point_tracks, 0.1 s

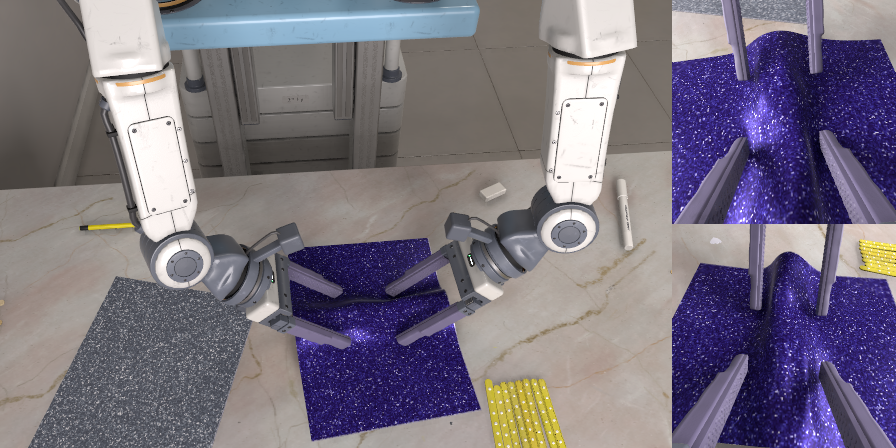R 0 119 791, 70 37 61, 14 77 -62, 66. L 87 117 806, -71 52 48, -13 -77 63, 65. Camera 1475, 0 -63 -78
0: (264.6, 285.4, 0.717)
1: (330.8, 286.2, 0.817)
2: (339.7, 343.1, 0.764)
10: (474.2, 267.6, 0.748)
11: (394.1, 284.3, 0.833)
12: (407.1, 339.3, 0.779)

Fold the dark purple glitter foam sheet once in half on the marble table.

0: (264.6, 288.1, 0.711)
1: (330.4, 284.2, 0.816)
2: (341.0, 351.0, 0.754)
10: (472.6, 269.7, 0.753)
11: (392.6, 281.5, 0.842)
12: (407.6, 345.8, 0.780)
